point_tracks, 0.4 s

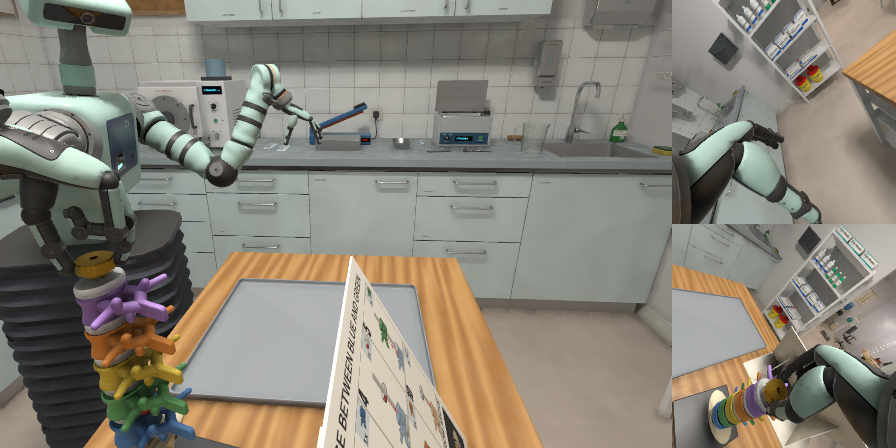R -204 28 321, 1 93 37, 97 -11 23, 14, tips 9 21 105, 16 58 106, 5 38 58. L -100 -247 1146, 1 93 37, -98 8 -17, 81, tips 13 10 103, 18 -89 104, 3 -90 105. Base. Camera 1305, -1 -93 -37
0: (51.3, 107.0, 0.277)
1: (69.3, 258.5, 0.317)
2: (115.0, 253.3, 0.325)
3: (0.009, 0.021, 0.105)
4: (0.016, 0.058, 0.106)
5: (0.005, 0.038, 0.058)
10: (300.1, 98.5, 1.102)
11: (284.9, 141.2, 1.138)
12: (318.4, 139.8, 1.155)
13: (0.013, 0.010, 0.103)
14: (0.018, -0.089, 0.104)
15: (0.003, -0.090, 0.105)
base: (0.000, 0.000, 0.000)

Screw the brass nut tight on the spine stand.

0: (51.1, 106.6, 0.277)
1: (65.7, 258.6, 0.316)
2: (117.9, 252.7, 0.326)
3: (0.015, 0.016, 0.104)
4: (0.012, 0.062, 0.105)
5: (0.005, 0.038, 0.057)
10: (300.1, 98.5, 1.102)
11: (284.9, 141.2, 1.138)
12: (318.3, 139.8, 1.155)
